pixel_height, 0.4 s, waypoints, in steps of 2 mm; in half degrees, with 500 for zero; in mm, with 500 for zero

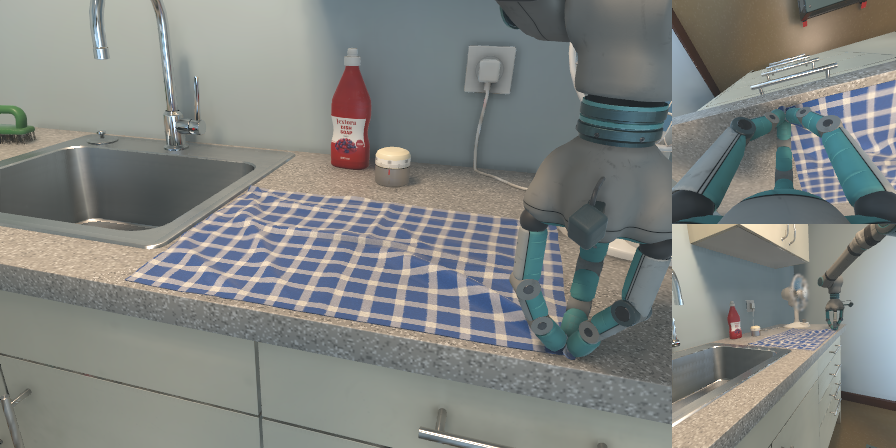R 221 271 401, 0 100 0, -47 0 88, 2, tips 0 -9 181, 12 7 181, -9 5 180. Camera 1202, 0 39 92, 100 -1 0

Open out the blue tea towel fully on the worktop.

R566316472500500500499t500518490i480488487m520488487
